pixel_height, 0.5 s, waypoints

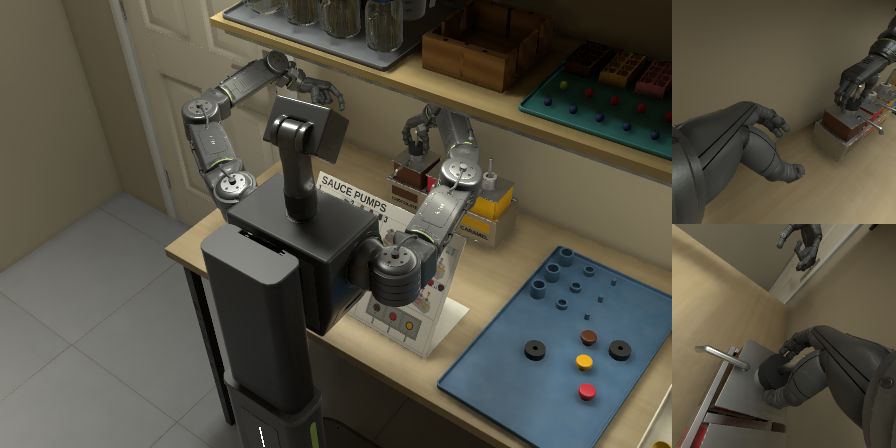R 143 1196 1658, 0 100 -1, -58 1 81, 54, tips 13 6 104, 20 72 105, 6 73 105, -8 34 55, -18 33 50. L -82 1149 1779, 39 77 -51, -80 0 -60, 49, tips 13 -8 104, 20 -70 106, 5 -70 106, -8 -34 55, -18 -33 50. Base. Camera 1391, -4 66 75, 100 6 0

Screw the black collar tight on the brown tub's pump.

R416144196500497500492t500506500i500496500m500495500r500500500l500500500 L331110243500500500499t500501500i500500500m500500500l500500500 B500500500
